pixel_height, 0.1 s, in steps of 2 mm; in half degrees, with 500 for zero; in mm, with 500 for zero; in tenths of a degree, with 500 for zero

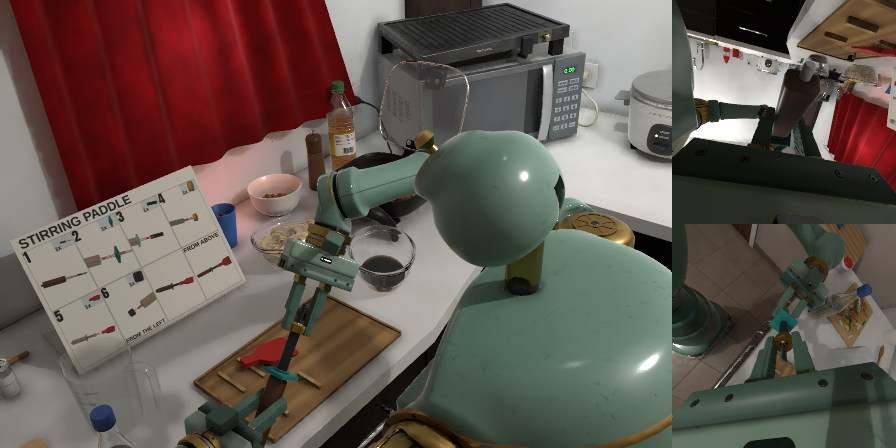R -110 635 781, -40 75 -52, -85 -52 -11, 22. L -158 729 718, 61 11 79, -79 -1 61, 26. Base. Camera 1801, -4 51 86, 100 8 0

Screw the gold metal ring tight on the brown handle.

R297323583487524483515 L270401536500500500474 B500500500
